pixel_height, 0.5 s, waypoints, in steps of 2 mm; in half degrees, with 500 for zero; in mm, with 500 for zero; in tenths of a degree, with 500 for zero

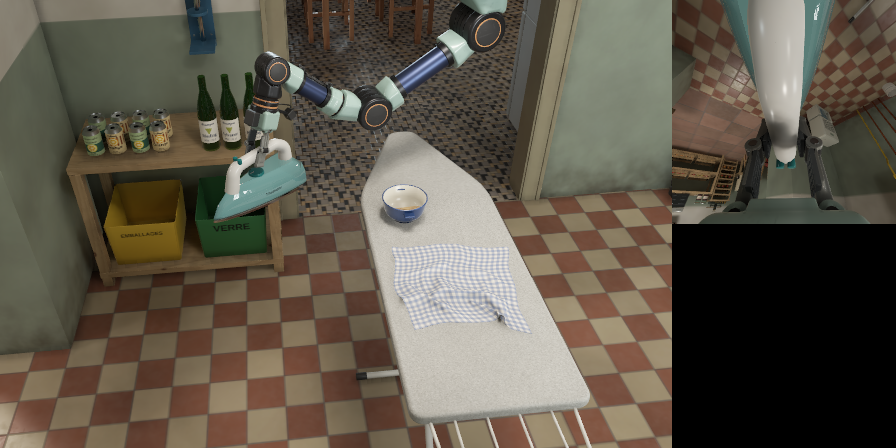R -223 896 1422, -25 93 -28, 74 -1 -67, 28. Base. Camera 1985, -1 62 79, 100 2 0

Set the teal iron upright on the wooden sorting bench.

R253156546500500500472 B632405398
